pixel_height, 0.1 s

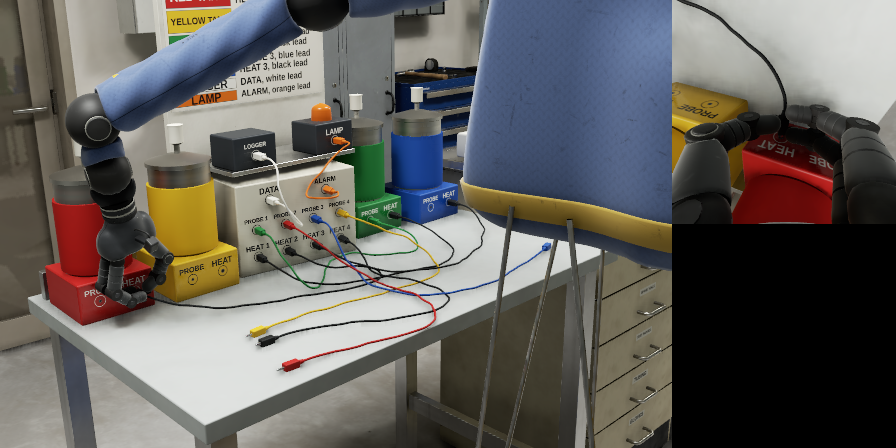R -381 532 1369, 5 96 28, -68 24 -69, 5, tips 0 -15 158, 15 11 159, -15 13 160. Base. Camera 575, -1 28 96, 100 3 0

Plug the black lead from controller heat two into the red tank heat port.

R141293043500500500495t500506497i500496498m500494497 B500500500
